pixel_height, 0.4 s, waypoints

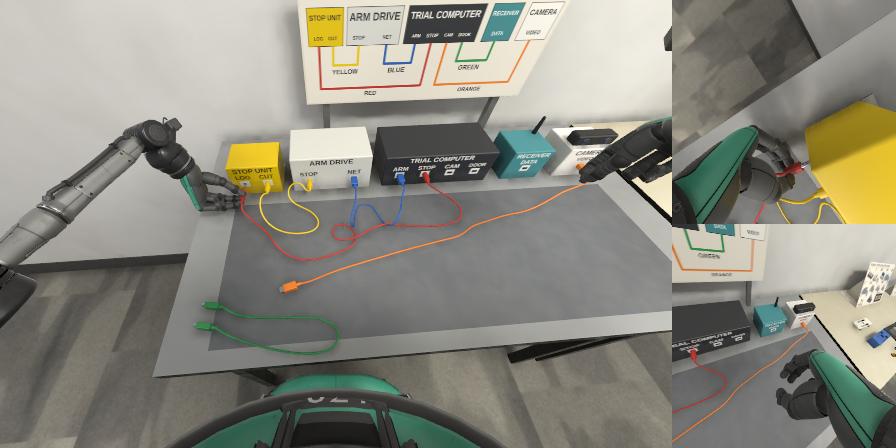R 406 289 305, -32 95 5, 70 20 68, 19, tips 17 49 121, 21 82 126, 4 83 125, -10 40 66, -21 39 59. L -244 482 440, 85 50 13, 48 -86 18, 6, tips 15 -36 124, 24 -57 126, 7 -57 125, -10 -43 56, -22 -41 51. Base. Head 0 49. Camera 526, 0 81 59, 100 0 0

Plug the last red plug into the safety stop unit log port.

R588177237500500500501t500499500i500500500m500500501r500500499l500500499 L238196043500500500494t502482494i498511496m498509496r500501500l501500501 B500500500 E500500
